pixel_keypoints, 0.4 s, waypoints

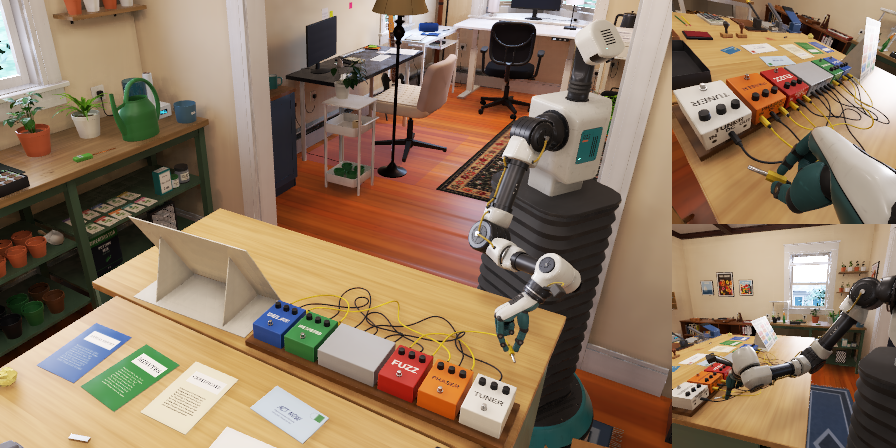R 444 311 1457, 2 99 15, -100 0 9, 1, tips 15 35 125, 16 58 125, 6 44 65, -11 42 57, -22 41 52. Base. Camera 1051, 0 -88 -48

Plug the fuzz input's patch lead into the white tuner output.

R665629491660698490655697492t501508498i501492497m500500500r500500500l500500500 B500500500
